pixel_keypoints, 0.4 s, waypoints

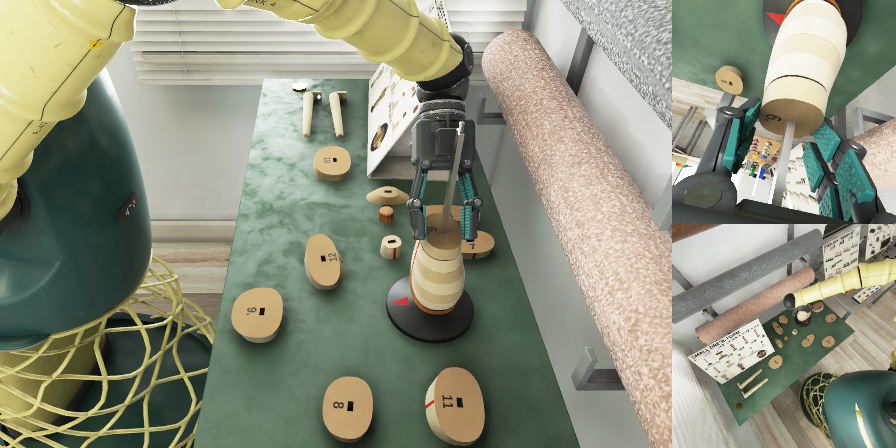R 150 5 778, 1 100 -3, 100 -1 1, 55. Base. Camera 698, 1 -75 -66

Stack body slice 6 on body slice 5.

R605376500575504500637504500 B500500500
